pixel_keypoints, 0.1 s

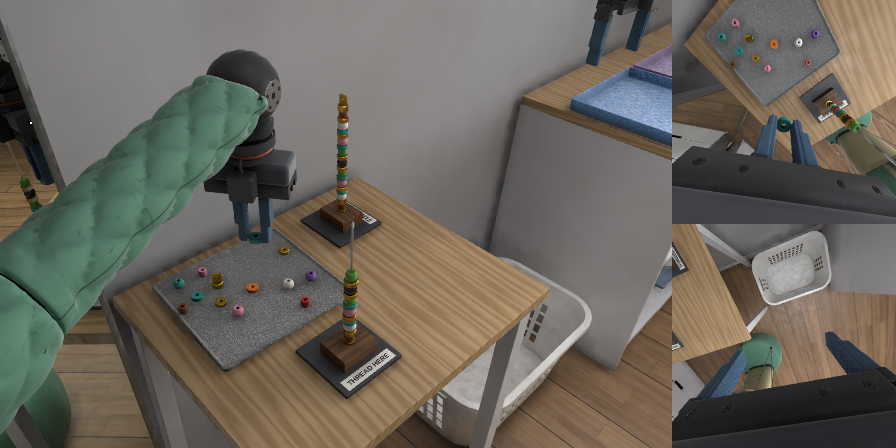R 478 -298 990, -1 80 60, 80 -35 49, 110. L -111 10 794, -1 80 60, 99 11 -12, 20. Base. Camera 712, 1 -80 -60

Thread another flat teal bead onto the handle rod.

R797136501753252501796230501 L435365468453486474427485467 B500500500
